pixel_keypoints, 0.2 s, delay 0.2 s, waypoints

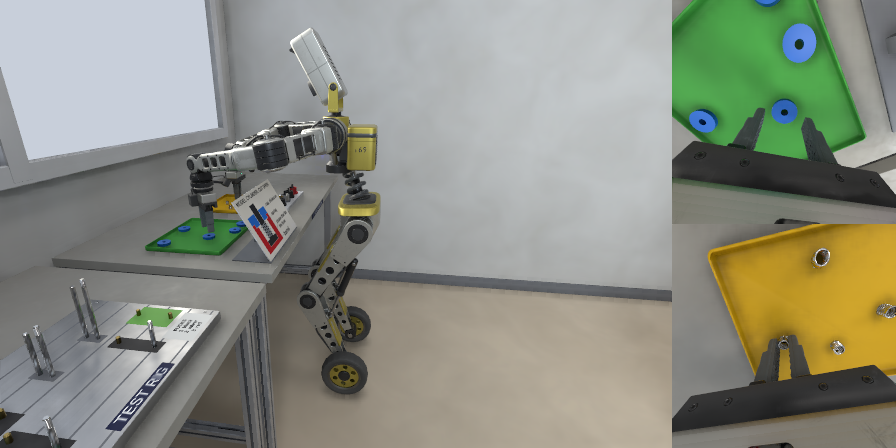R -452 -129 1597, 0 94 34, -10 34 -94, 14. L -427 6 1151, 0 94 34, 60 27 -75, 52. Base. Camera 449, 0 -94 -34

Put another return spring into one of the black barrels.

R398408493402447490401448498 L367449500 B499500500
